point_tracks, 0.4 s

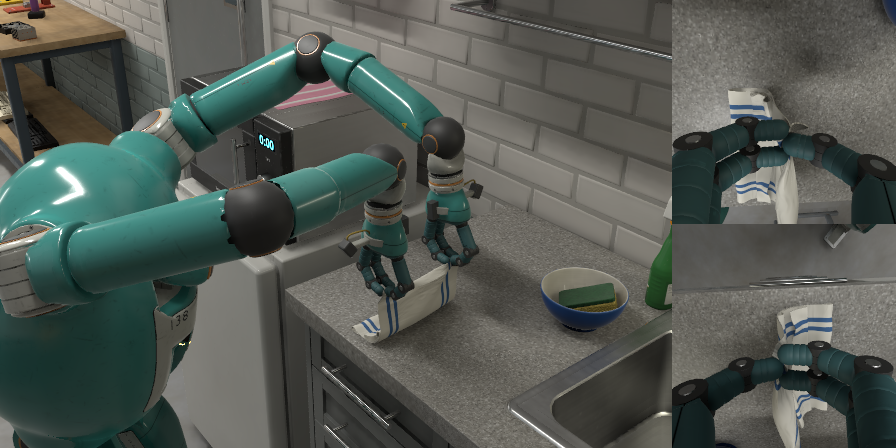R 85 117 1296, 6 87 48, -58 -36 73, 0, tips 0 -9 129, 12 4 130, -12 3 130. L 207 70 1379, 13 91 40, 58 26 -77, 0, tips 0 8 129, 12 -5 130, -12 -3 130. Camera 805, -2 -89 -46
0: (383.3, 230.6, 1.238)
1: (389.5, 295.4, 1.289)
2: (382.0, 290.3, 1.303)
3: (0.000, -0.009, 0.129)
4: (0.012, 0.004, 0.130)
5: (-0.012, 0.003, 0.130)
10: (446.7, 200.6, 1.331)
11: (455.2, 264.2, 1.371)
12: (447.3, 260.9, 1.386)
13: (0.000, 0.008, 0.129)
14: (0.012, -0.005, 0.130)
15: (-0.012, -0.003, 0.130)

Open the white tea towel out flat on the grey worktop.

0: (350.5, 180.9, 1.269)
1: (361.0, 245.5, 1.320)
2: (354.0, 241.2, 1.335)
3: (0.000, -0.003, 0.125)
4: (0.012, -0.001, 0.128)
5: (-0.012, -0.002, 0.128)
10: (411.5, 155.8, 1.369)
11: (426.3, 219.4, 1.401)
12: (419.1, 217.6, 1.417)
13: (0.000, 0.002, 0.126)
14: (0.012, 0.000, 0.128)
15: (-0.012, -0.001, 0.128)
